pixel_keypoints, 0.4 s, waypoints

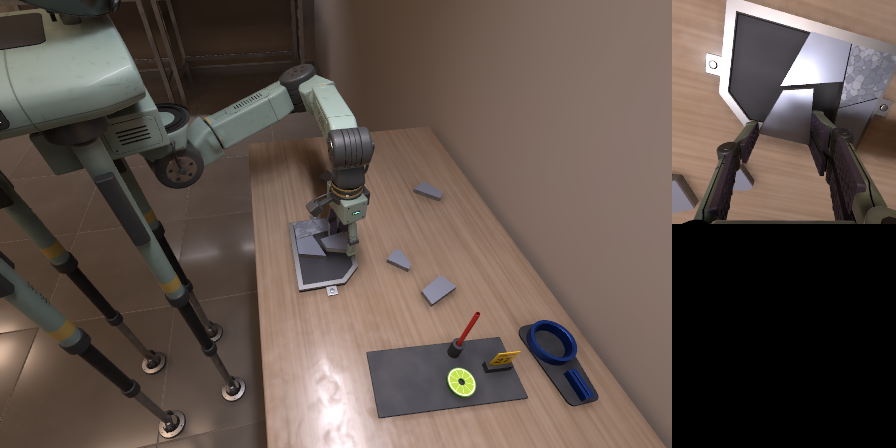R 19 33 791, -2 69 72, -43 -66 62, 57. Base. Camera 650, 2 -69 -72

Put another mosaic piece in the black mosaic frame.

R509467507514539509501508504 B500500500
